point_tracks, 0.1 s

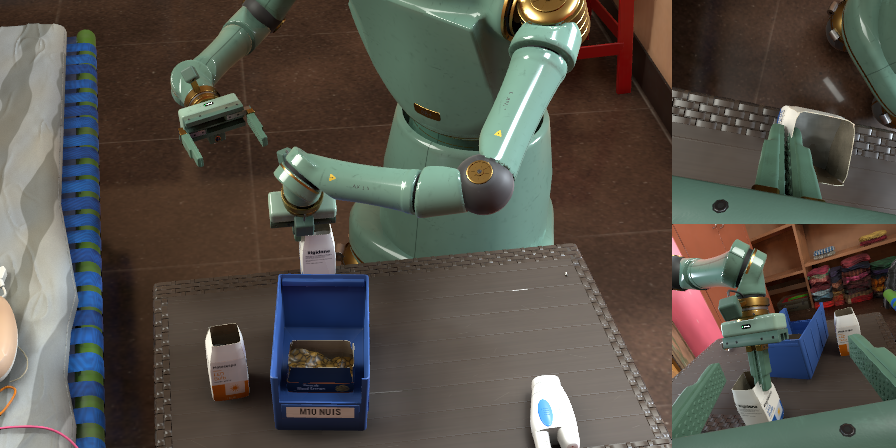R -186 -133 1902, 42 63 -65, -91 32 -28, 110. L -61 17 1904, -4 46 89, 99 -9 9, 2. Camera 1740, 0 -77 -63
0: (206.6, 109.5, 1.981)
1: (263.9, 136.5, 1.920)
2: (195.2, 158.6, 1.884)
10: (301.3, 200.0, 1.798)
11: (306.8, 231.8, 1.905)
12: (294.3, 232.9, 1.903)

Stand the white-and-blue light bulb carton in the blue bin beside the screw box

0: (206.6, 109.4, 1.981)
1: (264.0, 136.5, 1.920)
2: (195.3, 158.6, 1.884)
10: (301.1, 196.7, 1.793)
11: (306.1, 228.8, 1.901)
12: (294.6, 229.7, 1.899)
